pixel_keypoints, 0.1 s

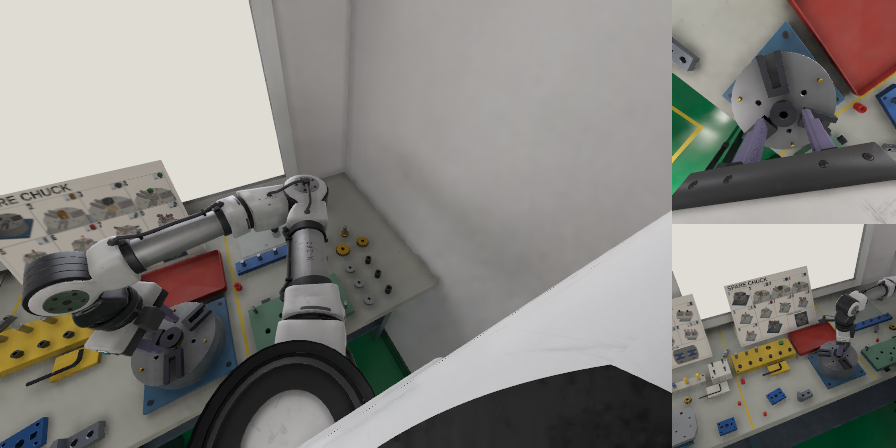R -357 225 463, 0 66 75, 7 -75 66, 50. Base. Head -26 49. Camera 1470, 0 -66 -75

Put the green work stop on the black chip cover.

R274619484308681486329627488 B500500500
